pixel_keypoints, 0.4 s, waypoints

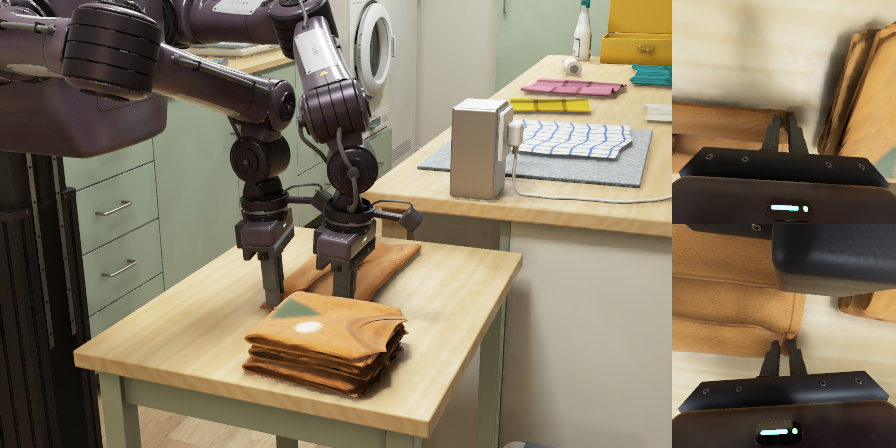R -89 104 1231, 8 96 28, -19 29 -94, 12. L 10 117 1189, -5 94 33, -37 29 -88, 11. Base. Camera 494, -1 -95 -31

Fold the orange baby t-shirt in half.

R430491500441602499437613502 L511506501503630503509620499 B499501500
